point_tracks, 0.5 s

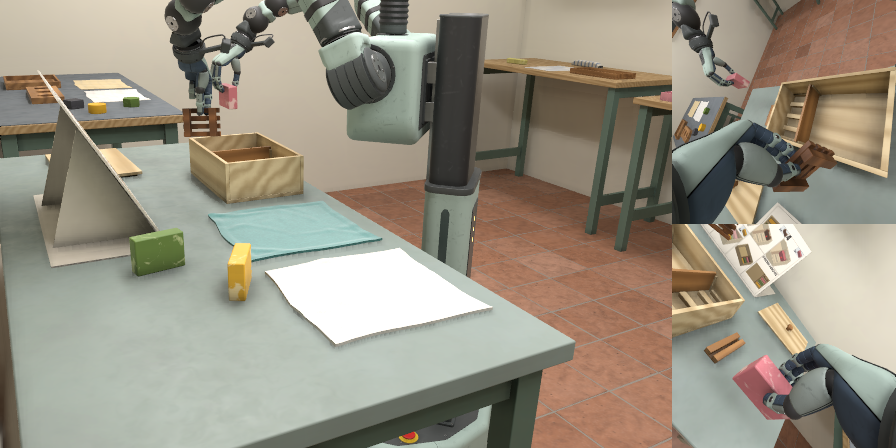R -295 -369 1729, -2 94 33, -85 16 -51, 20, tips 12 22 105, 18 55 105, 4 54 105, -11 53 103. L -285 -243 1357, -3 99 15, -3 15 -99, 2, tips 11 -31 105, 20 -44 105, 5 -46 105, -8 -36 47. Base. Camera 423, 2 -94 -34
0: (224.3, 41.1, 1.689)
1: (232.9, 86.6, 1.739)
2: (219.3, 87.4, 1.719)
3: (0.012, 0.022, 0.105)
4: (0.018, 0.055, 0.105)
5: (0.004, 0.054, 0.105)
6: (-0.011, 0.053, 0.103)
10: (200.8, 50.7, 1.338)
11: (200.0, 108.6, 1.346)
12: (202.4, 108.9, 1.367)
13: (0.011, -0.031, 0.105)
14: (0.020, -0.044, 0.105)
15: (0.005, -0.046, 0.105)
16: (-0.008, -0.036, 0.047)
base: (0.000, 0.000, 0.000)

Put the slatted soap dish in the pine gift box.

0: (224.5, 40.7, 1.689)
1: (230.6, 86.4, 1.735)
2: (221.9, 86.9, 1.722)
3: (0.013, 0.042, 0.099)
4: (0.017, 0.045, 0.102)
5: (0.004, 0.047, 0.102)
6: (-0.010, 0.050, 0.102)
10: (204.6, 50.0, 1.374)
11: (199.9, 106.3, 1.388)
12: (204.8, 106.5, 1.406)
13: (0.013, -0.051, 0.097)
14: (0.017, -0.033, 0.100)
15: (0.004, -0.035, 0.100)
16: (-0.008, -0.035, 0.047)
base: (0.000, 0.000, -0.001)
